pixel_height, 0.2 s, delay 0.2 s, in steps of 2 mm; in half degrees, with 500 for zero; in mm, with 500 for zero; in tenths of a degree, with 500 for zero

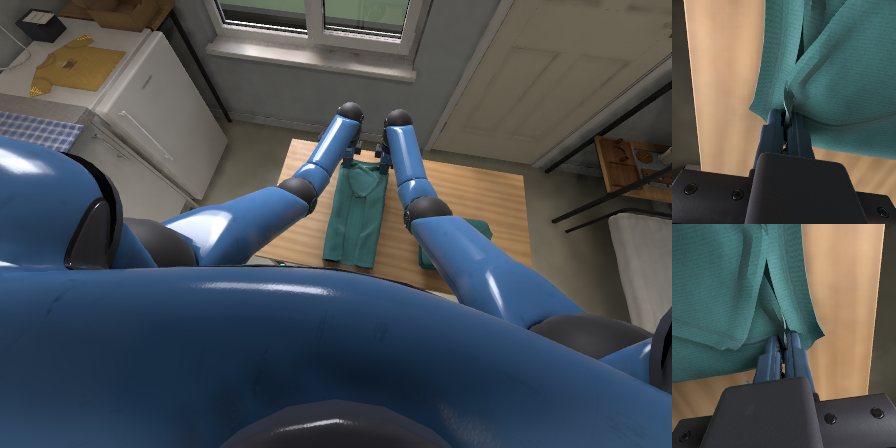R 179 763 517, 0 100 -2, 20 2 98, 8. L 42 764 545, 0 100 -2, -20 -2 -98, 8. Base. Camera 1620, 0 93 37, 100 0 0

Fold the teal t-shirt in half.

R383170429502500500499 L346163428501500500499 B500500500
